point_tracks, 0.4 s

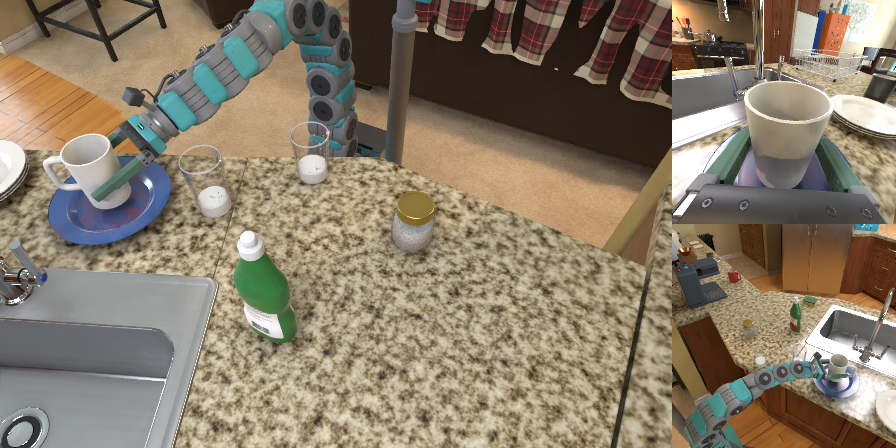R -428 -75 832, -72 67 -17, -65 -58 49, 73. Camera 1570, -3 -63 -78
0: (143.3, 135.7, 0.852)
1: (100.2, 194.6, 0.809)
2: (78.6, 166.2, 0.854)

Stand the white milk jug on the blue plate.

0: (144.1, 138.3, 0.858)
1: (99.8, 195.3, 0.818)
2: (80.9, 169.7, 0.859)
